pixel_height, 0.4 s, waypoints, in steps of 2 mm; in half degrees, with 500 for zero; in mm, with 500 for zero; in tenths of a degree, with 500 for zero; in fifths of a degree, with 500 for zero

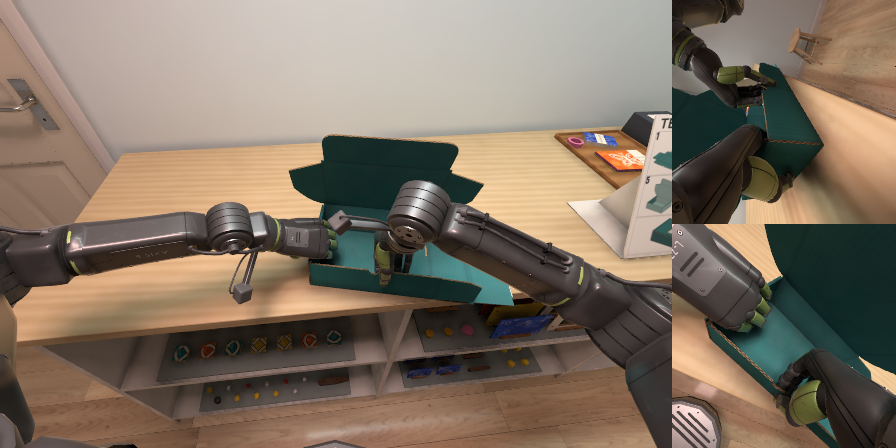R 92 479 319, 0 96 -28, 0 28 96, 0, tips 16 40 122, 22 54 125, 5 53 124, -12 50 121, -27 53 110. L -42 502 402, 11 84 54, -99 7 9, 8, tips 15 -38 123, 21 -60 124, 4 -60 125, -12 -61 121, -28 -62 110. Base. Head 12 46. Camera 1382, 0 72 70, 100 0 0

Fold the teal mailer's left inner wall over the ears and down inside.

R382278450499500500500t501525488i499486494m500495498r500498499l500501500 L315253437499500500493t503491497i500502499m500503499r500501500l501503500 B500500500 E500500
